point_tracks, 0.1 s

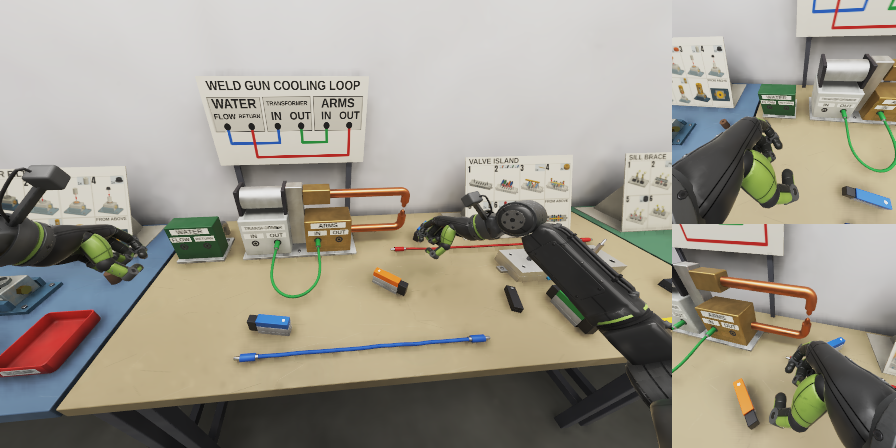R 231 64 599, -55 72 42, -6 -54 84, 19, tips 17 23 106, 17 71 108, 6 44 74, -10 40 66, -22 39 60. L -359 77 422, 49 63 60, 48 38 -79, 19, tips 17 -23 107, 17 -70 107, 6 -43 74, -10 -40 66, -21 -39 59. Base. Head -4 34. Camera 519, 0 -83 -56
0: (456.4, 214.0, 0.548)
1: (424.1, 251.6, 0.583)
2: (418.5, 242.4, 0.615)
3: (0.017, 0.023, 0.106)
4: (0.017, 0.071, 0.108)
5: (0.006, 0.044, 0.074)
6: (-0.010, 0.040, 0.066)
7: (-0.022, 0.039, 0.060)
10: (67.6, 223.9, 0.350)
11: (142.5, 269.6, 0.406)
12: (146.5, 258.8, 0.437)
13: (0.017, -0.023, 0.107)
14: (0.017, -0.070, 0.107)
15: (0.006, -0.043, 0.074)
16: (-0.010, -0.040, 0.066)
17: (-0.021, -0.039, 0.059)
base: (0.000, 0.000, 0.000)
head: (-0.070, 0.593)

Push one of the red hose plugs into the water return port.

0: (455.5, 213.6, 0.554)
1: (423.4, 250.8, 0.589)
2: (418.0, 241.6, 0.622)
7: (-0.021, 0.039, 0.060)
10: (68.4, 223.5, 0.349)
11: (143.2, 269.3, 0.406)
12: (147.2, 258.5, 0.437)
13: (0.016, -0.023, 0.106)
14: (0.017, -0.070, 0.108)
15: (0.006, -0.044, 0.073)
16: (-0.010, -0.040, 0.065)
17: (-0.022, -0.039, 0.059)
head: (-0.068, 0.593)
